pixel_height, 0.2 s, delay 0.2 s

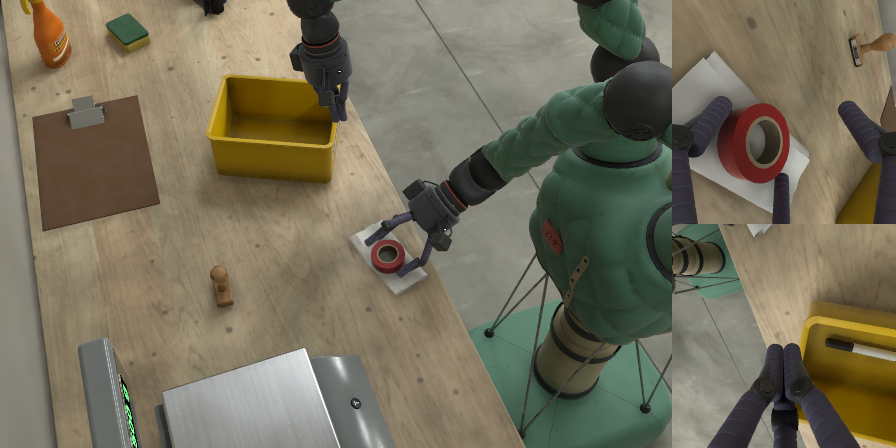R 2 962 949, 18 98 -9, -83 10 -55, 2. L 80 1115 755, -75 58 -32, -53 -82 -23, 91. Camera 1149, 0 81 59, 100 0 0

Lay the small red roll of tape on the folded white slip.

R338113187500500500498 L383246044500500500501
